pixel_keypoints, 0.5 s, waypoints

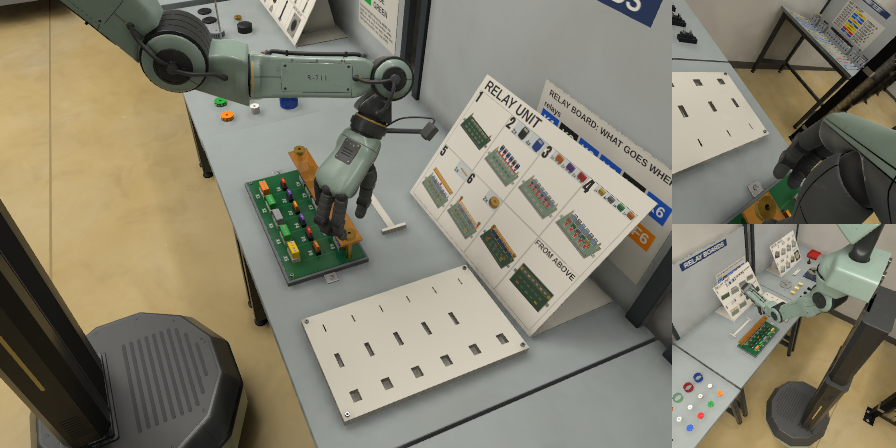R 24 -8 954, 1 71 71, -67 53 -52, 45, tips 19 24 149, 31 88 150, 8 88 150, -13 49 79. Base. Camera 784, -1 -71 -71

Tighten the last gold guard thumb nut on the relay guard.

R511411494516470500503507486t500500500i499500499m499501500r500500500
